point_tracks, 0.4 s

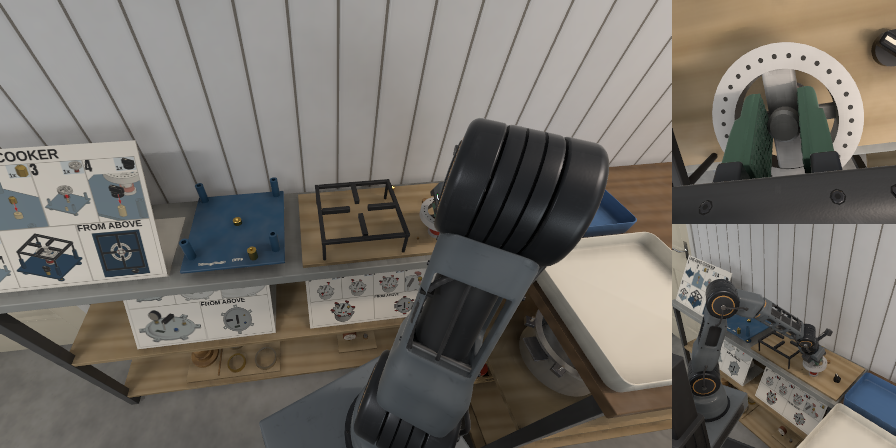R 255 -37 736, -6 27 96, 99 -9 8, 22. Base. Head -27 47. Camera 1408, 0 -68 -73
0: (466.7, 188.2, 0.621)
1: (434.4, 207.9, 0.734)
2: (451.5, 206.5, 0.738)
base: (0.000, 0.000, 0.000)
head: (-0.471, 0.819)

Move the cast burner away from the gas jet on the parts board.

0: (466.5, 188.7, 0.621)
1: (431.9, 208.5, 0.734)
2: (453.8, 206.7, 0.739)
